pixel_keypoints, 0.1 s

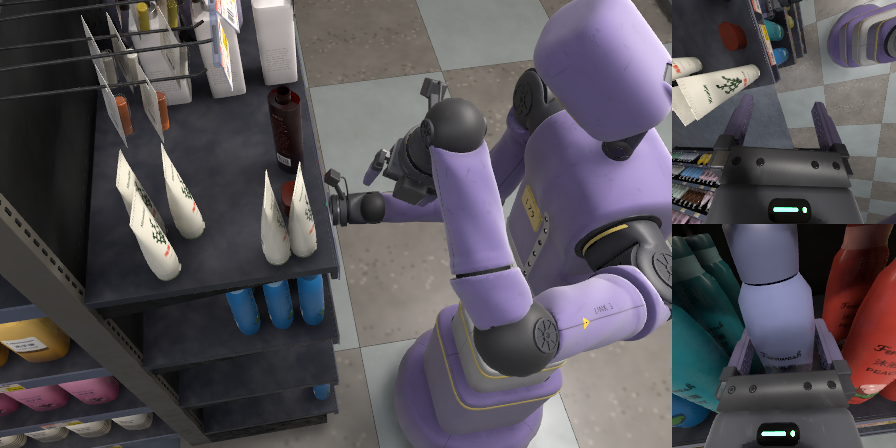R -101 -22 1176, -100 6 -4, -7 -85 52, 66. L 81 -48 767, -23 28 93, 93 35 12, 68. Camera 1863, 0 -52 -85

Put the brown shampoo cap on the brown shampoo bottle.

R514476500 L594390500
